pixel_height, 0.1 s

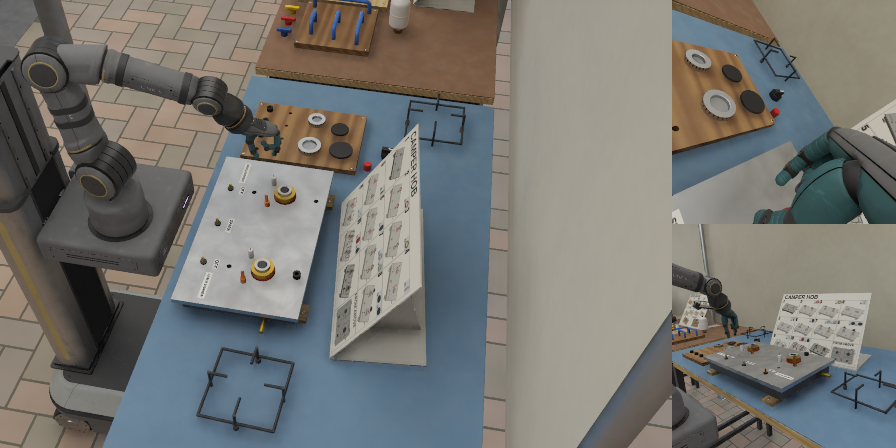R -127 1113 1170, 0 100 0, 98 0 21, 16, tips 13 19 104, 13 59 105, 5 37 62. Base. Camera 1229, 2 76 65, 100 -3 0

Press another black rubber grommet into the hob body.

R259135115500491500501t500500500i500501500m500501499
